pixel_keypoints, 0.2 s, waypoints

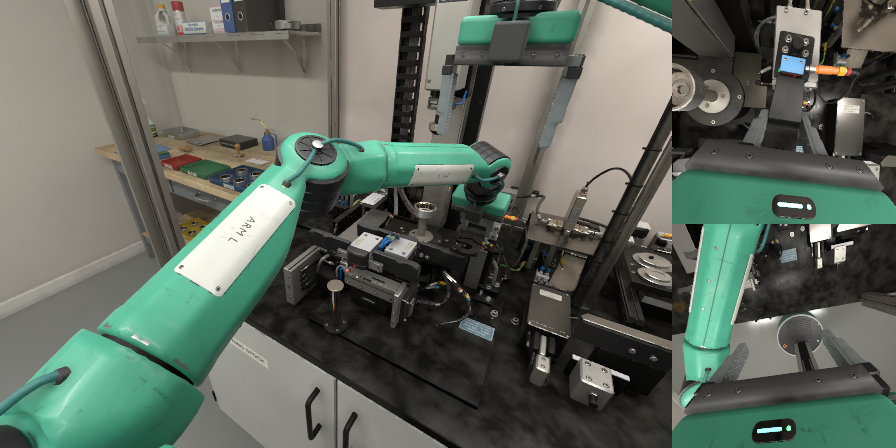R 198 -120 384, 0 87 49, 83 27 -48, 110. L 350 10 749, 27 61 74, 77 32 -55, 46. Camera 584, 0 -87 -50

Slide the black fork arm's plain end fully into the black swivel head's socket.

R681189499603350499713369500 L644454507651508511629497503
